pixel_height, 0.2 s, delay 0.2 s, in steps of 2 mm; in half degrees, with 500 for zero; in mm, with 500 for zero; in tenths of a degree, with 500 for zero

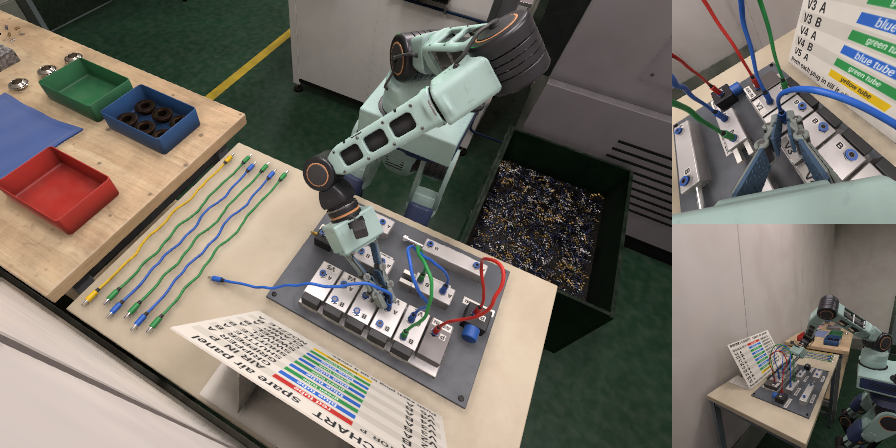R 123 715 325, 45 65 -62, -81 0 -59, 11. Base. Camera 1651, 3 82 57, 100 -4 0

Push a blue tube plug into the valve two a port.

R382294468499500501511 B500500500
